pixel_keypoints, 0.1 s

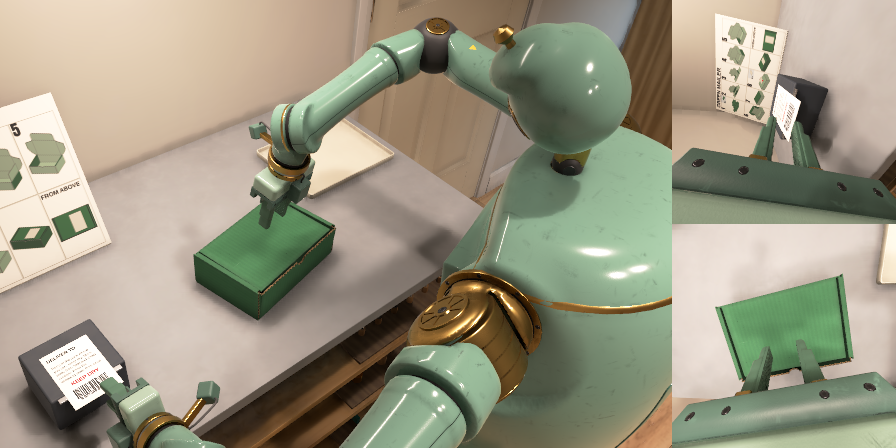R -112 -16 1215, -25 64 73, 57 -51 64, 34. L -314 241 963, -67 -25 70, 15 88 46, 22. Base. Camera 954, 8 -74 -67

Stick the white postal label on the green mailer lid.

R441403504418484503437462503 L320835516281778508273746502 B500500500
